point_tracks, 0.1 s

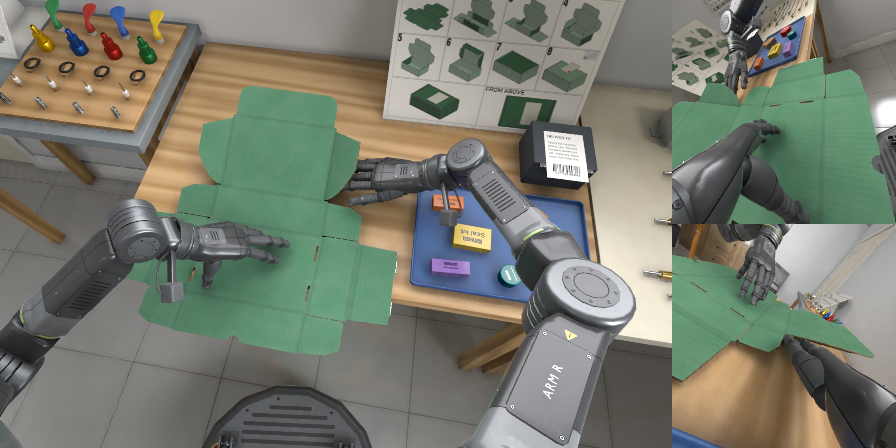R 82 -43 849, -26 39 88, -94 -31 -14, 28, tips 56 104 74, 25 142 98, 5 150 106, -18 145 98, -39 120 89. L -184 90 760, -1 54 84, -91 35 -23, 96, tips 15 12 123, 23 -120 117, 4 -151 105, -14 -122 115, -32 -111 97. Base. Camera 1528, -1 -46 -89
0: (396.5, 173.5, 0.743)
1: (384.7, 205.8, 0.853)
2: (363.5, 198.7, 0.846)
3: (0.056, 0.104, 0.074)
4: (0.025, 0.142, 0.098)
5: (0.005, 0.150, 0.106)
6: (-0.018, 0.145, 0.098)
7: (-0.039, 0.120, 0.089)
10: (222.1, 238.5, 0.658)
11: (206.0, 282.8, 0.746)
12: (265.8, 259.6, 0.773)
13: (0.015, 0.012, 0.123)
14: (0.023, -0.120, 0.117)
15: (0.004, -0.151, 0.105)
16: (-0.014, -0.122, 0.115)
17: (-0.032, -0.111, 0.097)
base: (0.000, 0.000, 0.000)

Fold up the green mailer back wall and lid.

0: (395.9, 173.3, 0.734)
1: (382.6, 205.7, 0.844)
2: (360.7, 198.6, 0.835)
4: (0.028, 0.145, 0.095)
5: (0.005, 0.153, 0.102)
6: (-0.018, 0.145, 0.097)
7: (-0.039, 0.123, 0.085)
10: (223.5, 239.2, 0.662)
11: (206.1, 283.7, 0.748)
12: (265.9, 261.1, 0.777)
14: (0.023, -0.121, 0.117)
16: (-0.015, -0.120, 0.116)
17: (-0.032, -0.112, 0.098)
